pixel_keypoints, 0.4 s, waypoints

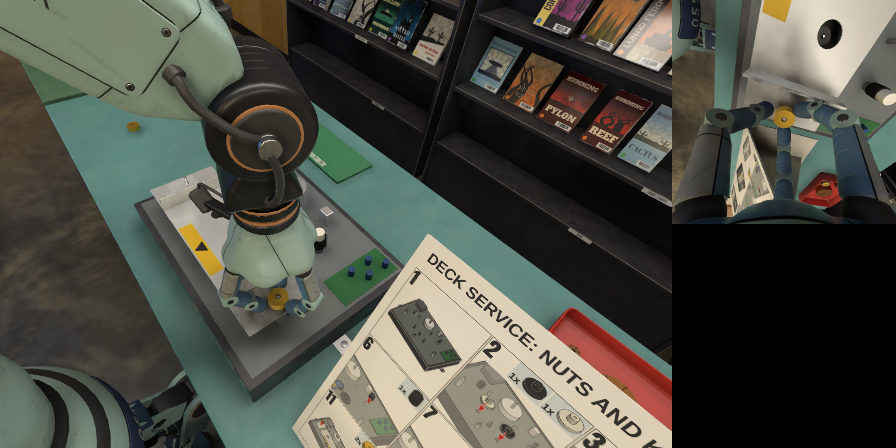R -71 87 434, -6 66 75, 88 -32 36, 27, tips 0 -22 146, 18 11 146, -19 11 146. Base. Camera 1295, 6 -66 -75

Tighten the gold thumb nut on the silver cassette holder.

R433511501430612509450599492t500506498i493495498m508496497 B500500500
